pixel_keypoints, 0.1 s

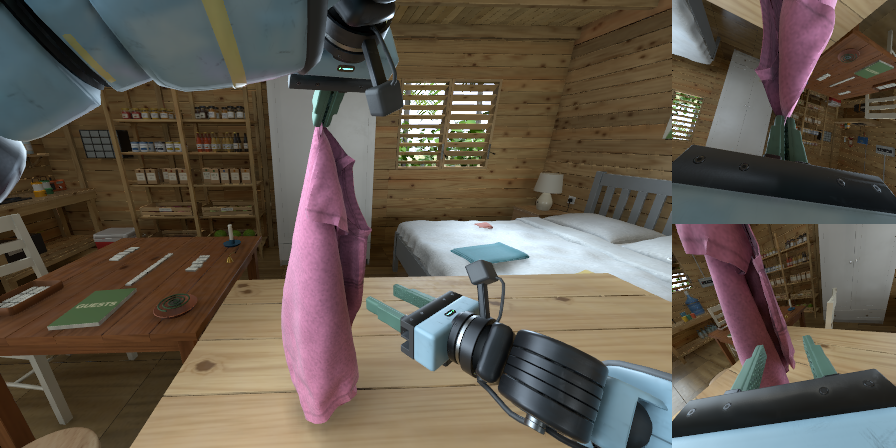R 84 121 410, -59 -14 80, 81 -18 56, 52. L -20 -155 363, -25 26 93, -96 9 -28, 2. Base. Head 0 18. Camera 1324, 0 -95 -31

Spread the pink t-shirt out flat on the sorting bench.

R620662512534619511562598505 L509220499476338498494338501 B500500500
